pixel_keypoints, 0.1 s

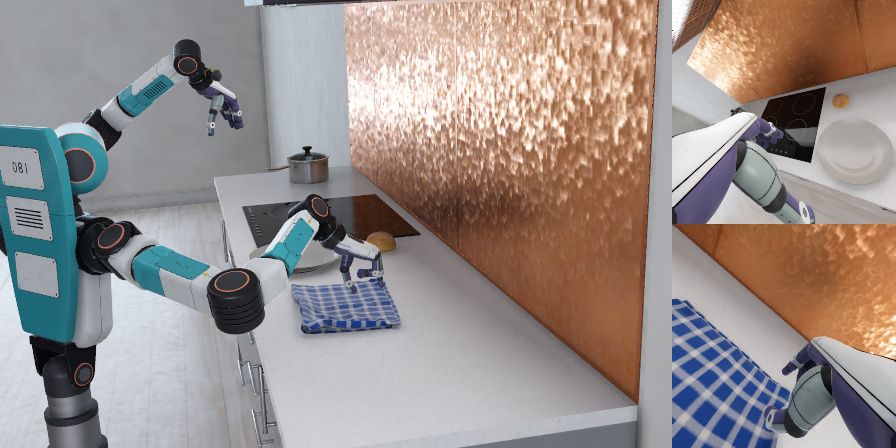R 72 139 1860, 16 95 27, 97 -20 13, 28, tips 15 15 122, 15 80 123, 6 36 87, -9 31 78, -18 32 70. L -294 -257 2183, 5 97 26, -56 24 -80, 93, tips 15 10 122, 21 -103 119, 4 -105 123, -13 -106 119, -28 -102 98. Camera 1615, -5 -96 -26

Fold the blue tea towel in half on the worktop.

R519516504514595501539585507t500488500i500512498m500500500r500500499l500500501 L386288499
